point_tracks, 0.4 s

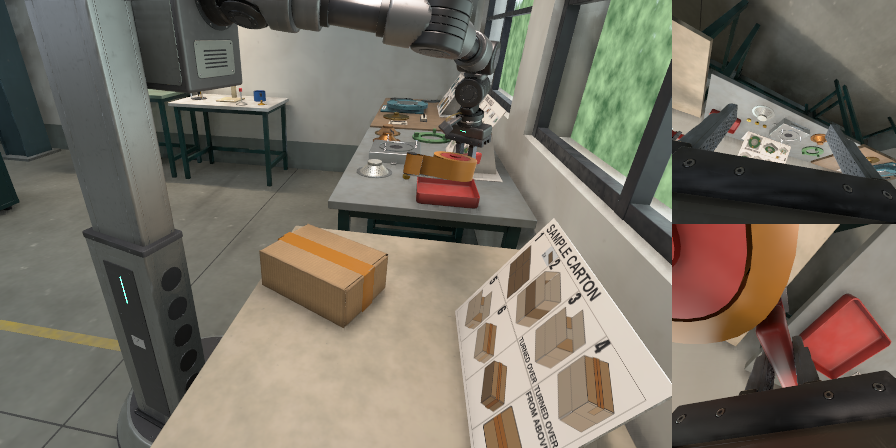R 362 -168 1081, 10 81 58, -69 -37 63, 22. L -379 -569 1358, 45 76 47, -15 -45 88, 110. Base. Camera 589, 2 -89 -45
0: (467.9, 122.5, 1.012)
1: (470.2, 165.5, 1.068)
2: (456.9, 161.5, 1.094)
10: (207.4, 28.1, 1.302)
11: (229.4, 60.7, 1.415)
12: (226.0, 63.6, 1.301)
base: (0.000, 0.000, 0.000)

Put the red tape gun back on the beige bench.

0: (491.9, 125.6, 0.940)
1: (493.2, 171.1, 0.995)
2: (487.5, 168.8, 1.011)
10: (207.3, 28.2, 1.302)
11: (229.3, 60.7, 1.416)
12: (225.8, 63.6, 1.301)
